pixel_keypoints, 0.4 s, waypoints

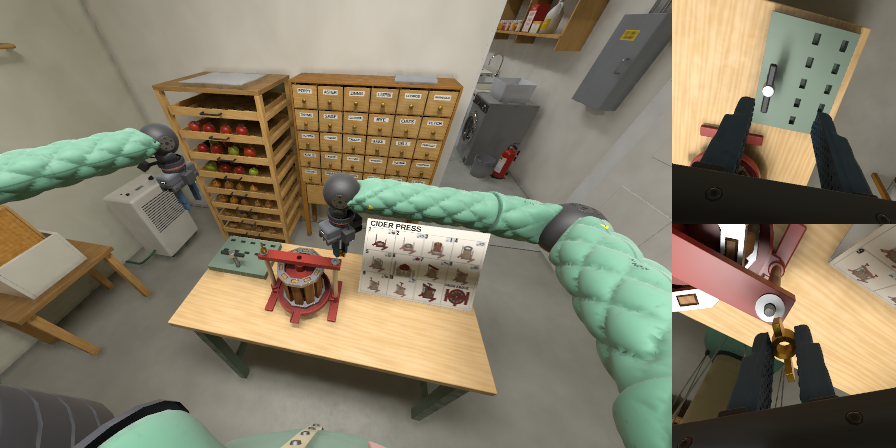R 13 79 664, 0 74 67, 84 -36 40, 18. L -487 -77 758, 0 74 67, 18 -66 73, 45. Camera 804, 0 -74 -67

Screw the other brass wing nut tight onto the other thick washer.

R498486498495534503501530493 L339417498
